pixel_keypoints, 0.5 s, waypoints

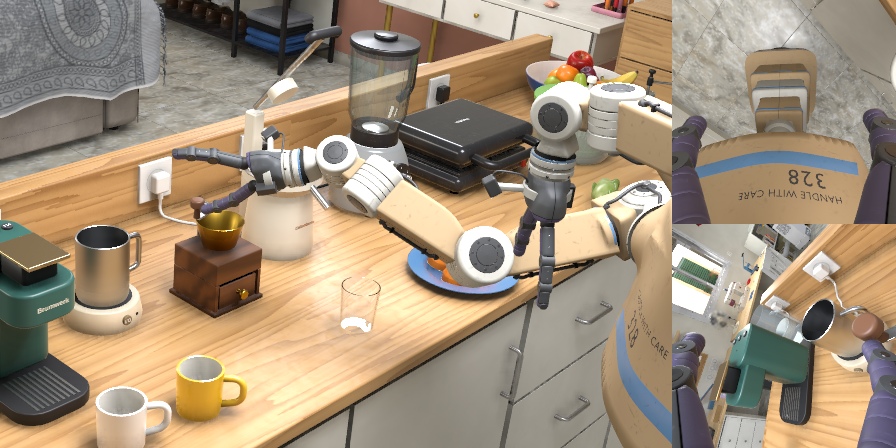R -225 -67 1797, -98 13 15, 20 56 80, 126, tips 0 -74 146, 0 75 146. L 269 66 1542, -9 90 43, -6 -44 90, 126, tips 0 75 146, 0 -74 147. Camera 1009, 10 -90 -43

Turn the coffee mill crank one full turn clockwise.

R410427527333375522344452523t500500500i500499500 L708452500
